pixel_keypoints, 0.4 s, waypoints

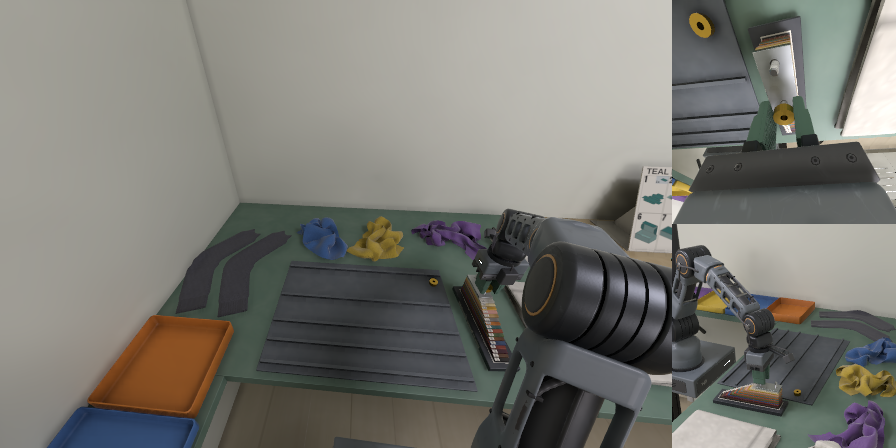R 393 159 652, 0 80 60, 100 1 -1, 24. Base. Camera 628, 0 -80 -60

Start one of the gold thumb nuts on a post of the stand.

R667541504642592504656591504 B500500500
